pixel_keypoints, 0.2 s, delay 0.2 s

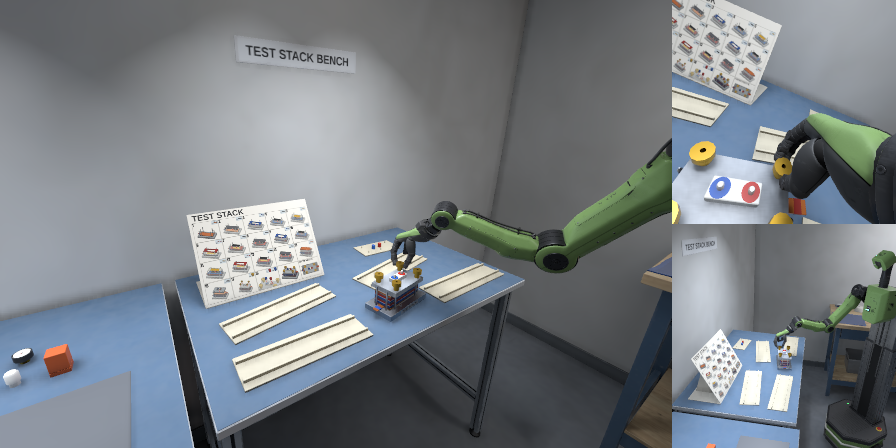R 211 129 1005, -20 95 22, -47 -30 83, 15, tips 5 32 122, 26 59 125, 12 64 125, -10 42 56. Base. Camera 559, 1 -95 -32

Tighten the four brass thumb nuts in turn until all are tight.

R575505504565558507561555496t523537481i495480492m493480491r500502499 B500500500
